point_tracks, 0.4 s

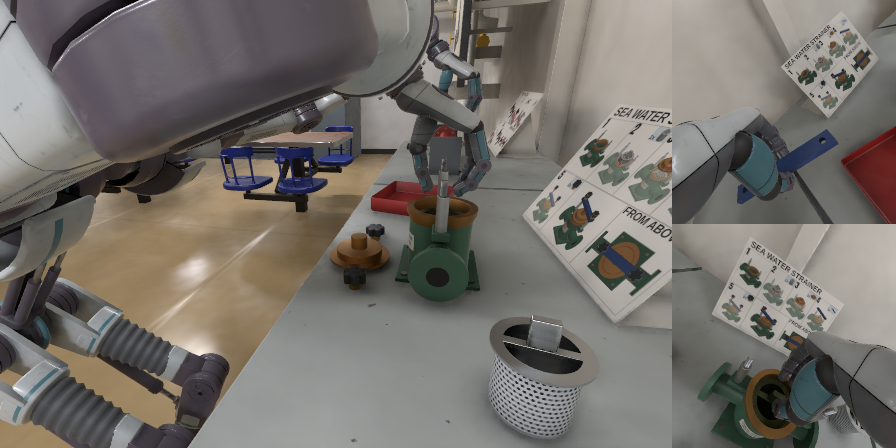R 185 -72 579, 4 93 38, 96 8 -28, 32, tips 21 32 153, 30 84 155, 6 84 154. L 360 -336 998, 5 92 38, -85 -17 50, 22, tips 21 -36 153, 29 -79 154, 5 -79 154. Camera 323, -4 -93 -38
0: (448.8, 107.6, 0.534)
1: (426.8, 180.4, 0.586)
2: (458.5, 181.6, 0.572)
3: (0.021, 0.032, 0.153)
4: (0.030, 0.084, 0.155)
5: (0.006, 0.084, 0.154)
10: (459.8, 65.6, 0.952)
11: (448.7, 110.1, 1.009)
12: (463.4, 110.0, 0.987)
13: (0.021, -0.036, 0.153)
14: (0.029, -0.079, 0.154)
15: (0.005, -0.079, 0.154)

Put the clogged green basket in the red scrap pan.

0: (445.8, 127.9, 0.546)
1: (424.7, 197.5, 0.599)
2: (455.8, 198.8, 0.585)
5: (0.006, 0.085, 0.154)
10: (459.9, 64.9, 0.951)
11: (451.3, 109.4, 1.004)
12: (460.8, 109.4, 0.990)
13: (0.023, -0.055, 0.147)
14: (0.029, -0.067, 0.150)
15: (0.007, -0.072, 0.151)
